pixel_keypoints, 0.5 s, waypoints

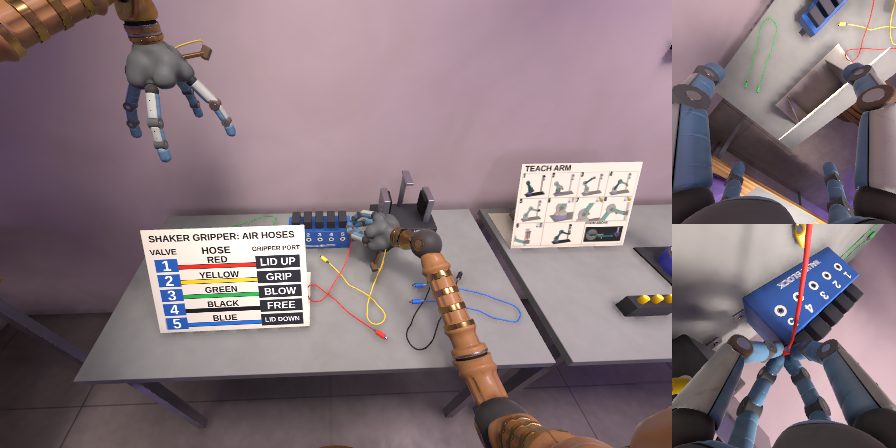R 64 6 971, -63 -17 76, -23 -89 -39, 6, tips 0 -14 176, 15 9 177, -1 11 175, -10 -1 174. L -362 -222 667, 0 72 69, 100 -2 3, 195, tips 0 110 179, 110 0 179, 0 -110 179, -110 0 179. Base. Camera 781, 0 -72 -70

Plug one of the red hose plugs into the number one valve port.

R545511495519504494519498498t500513493i479492488m501483489r514501491 L326277500393358501301360500 B500500500
